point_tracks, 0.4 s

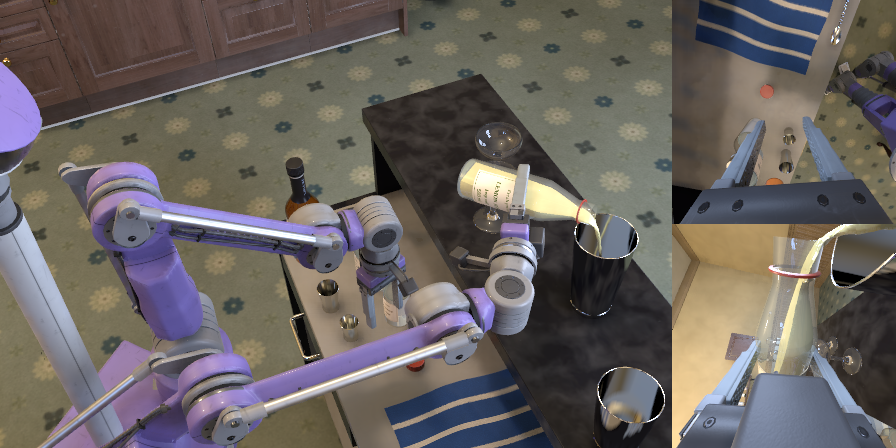R 303 -55 1250, 26 -70 67, 19 72 67, 67. L 90 162 1429, 10 68 73, -77 51 -37, 54. Camera 1357, -10 -68 -73
0: (514.8, 242.0, 1.170)
1: (522.4, 168.3, 1.221)
2: (523.6, 208.7, 1.280)
10: (380.0, 269.1, 1.342)
11: (368.5, 321.8, 1.415)
12: (398.7, 299.6, 1.443)

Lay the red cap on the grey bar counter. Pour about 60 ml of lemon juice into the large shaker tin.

0: (514.9, 241.9, 1.170)
1: (522.6, 170.5, 1.224)
2: (523.5, 206.3, 1.276)
10: (378.3, 267.2, 1.337)
11: (366.7, 320.2, 1.410)
12: (397.1, 297.9, 1.437)
